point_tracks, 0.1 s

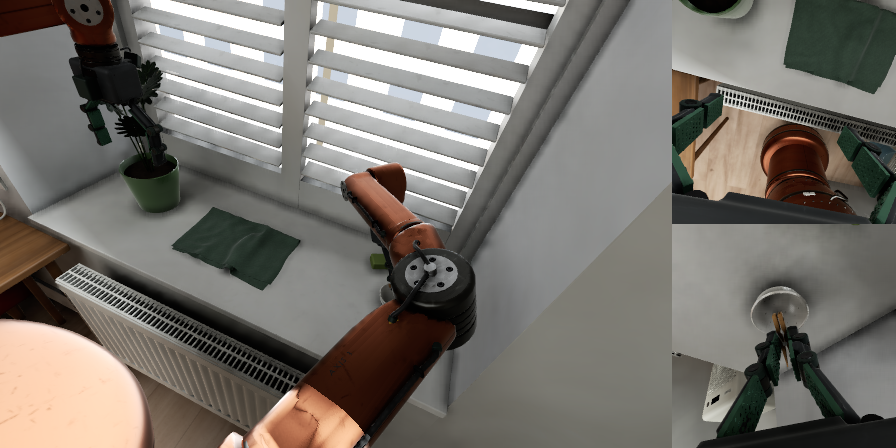R 159 150 794, 17 93 32, 79 -32 52, 12. L -435 -150 665, -13 75 65, 92 34 -21, 138. Camera 693, 13 -75 -65
0: (392.5, 238.6, 0.756)
1: (393.2, 284.4, 0.786)
2: (401.7, 279.2, 0.803)
10: (112.7, 95.5, 0.587)
11: (161.1, 163.6, 0.648)
12: (103.1, 142.0, 0.681)

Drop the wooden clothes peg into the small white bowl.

0: (389.6, 244.1, 0.767)
1: (390.7, 288.9, 0.797)
2: (398.6, 284.1, 0.813)
